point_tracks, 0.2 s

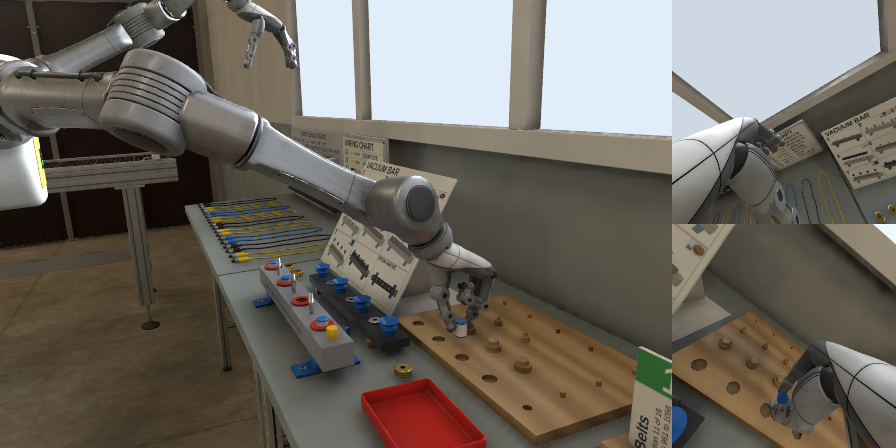R 197 153 802, 5 97 25, 93 -13 34, 7, tips 16 34 134, 17 65 135, 7 49 68, -12 46 60. L -163 -405 1278, 4 97 24, -84 17 -51, 104, tips 9 10 133, 25 -112 135, 6 -113 135, -11 -113 131. Camera 415, -5 -97 -24
0: (460.9, 247.2, 0.773)
1: (452.5, 321.4, 0.798)
2: (466.9, 318.1, 0.807)
3: (0.016, 0.034, 0.134)
4: (0.017, 0.065, 0.135)
5: (0.007, 0.049, 0.068)
6: (-0.012, 0.046, 0.060)
10: (266.6, 11.0, 1.249)
11: (247.4, 62.1, 1.246)
12: (292.0, 61.9, 1.310)
13: (0.009, 0.010, 0.133)
14: (0.025, -0.112, 0.135)
15: (0.006, -0.113, 0.135)
16: (-0.011, -0.113, 0.131)

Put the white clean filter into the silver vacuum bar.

0: (459.1, 231.8, 0.768)
1: (452.5, 306.5, 0.795)
2: (463.3, 304.2, 0.801)
3: (0.017, 0.045, 0.130)
4: (0.019, 0.054, 0.132)
5: (0.007, 0.048, 0.068)
10: (266.5, 10.9, 1.249)
11: (247.4, 62.1, 1.246)
12: (292.0, 61.8, 1.310)
